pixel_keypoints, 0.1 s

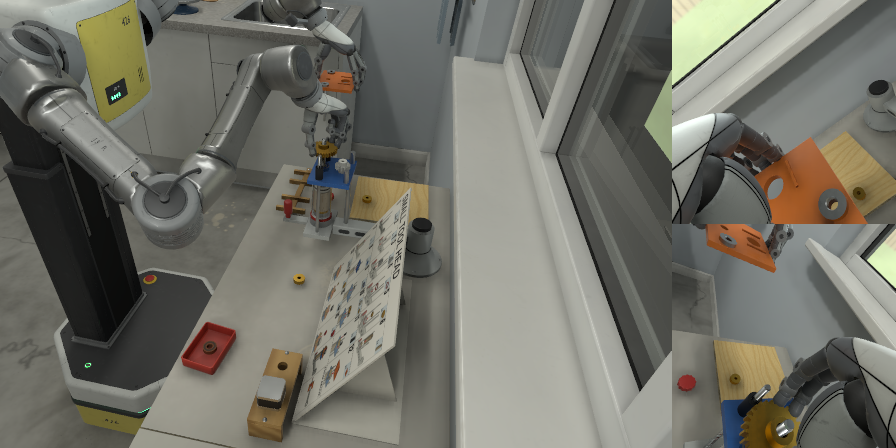R -26 -179 1086, -4 78 62, 75 -38 53, 51, tips 13 15 134, 26 82 135, 7 81 135, -11 46 60. L 1 -372 1258, -6 79 61, -98 -16 11, 91, tips 10 2 134, 25 -106 136, 7 -105 136, -11 -106 131. Base. Camera 816, 5 -79 -61

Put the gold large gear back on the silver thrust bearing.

R488320512478399515496388508t500522496i499489498m499490498r500500500 L502217499482283499517290500t498478501i499510502m500506500r500504500 B500500500
